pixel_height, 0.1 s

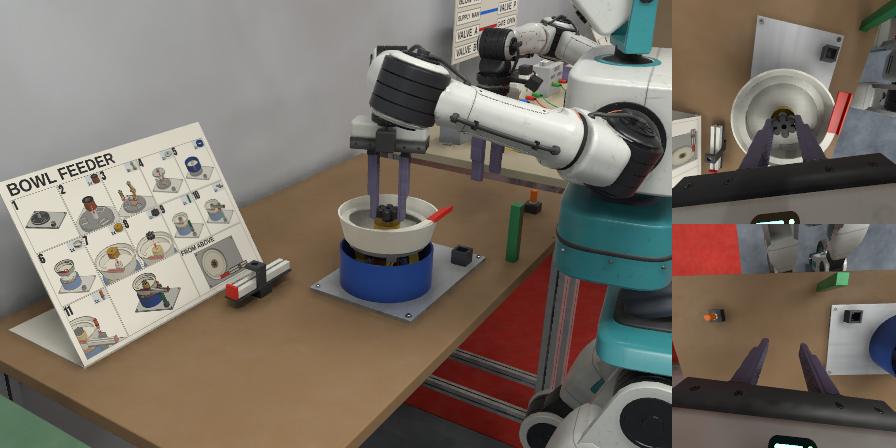R 312 501 1461, 0 100 0, -70 0 -71, 55. L 93 495 1219, 1 100 0, 97 -1 -26, 37. Base. Camera 640, 0 39 92, 100 0 0

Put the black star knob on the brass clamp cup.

R485170138 L387211145501554500464 B500500500
